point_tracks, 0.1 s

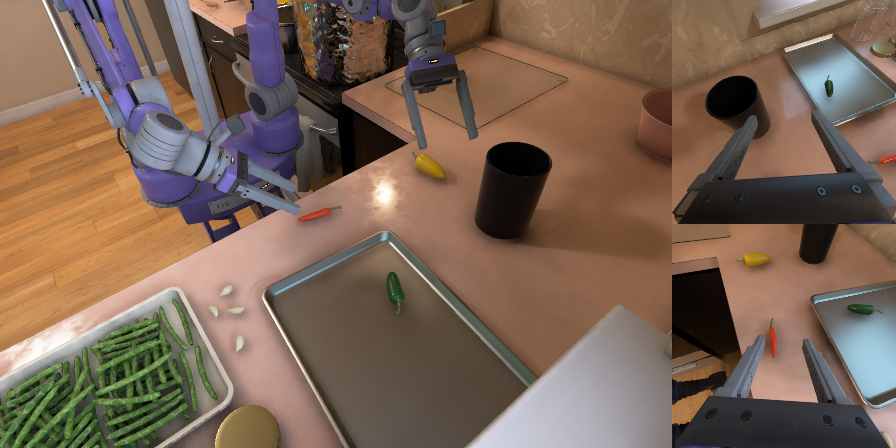R -84 -51 753, 79 33 51, 17 69 -71, 55. L 192 -150 698, 22 97 -9, -97 21 -10, 80. Camera 570, -8 -71 -70
0: (230.2, 169.8, 0.692)
1: (288.2, 183.3, 0.779)
2: (291.7, 209.1, 0.726)
10: (429.6, 70.4, 0.709)
11: (418.7, 141.2, 0.693)
12: (473.6, 130.2, 0.702)

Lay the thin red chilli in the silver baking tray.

0: (248.6, 171.6, 0.721)
1: (301.4, 185.6, 0.811)
2: (306.0, 210.4, 0.757)
10: (440.7, 46.4, 0.720)
11: (431.5, 115.8, 0.703)
12: (484.7, 104.8, 0.715)
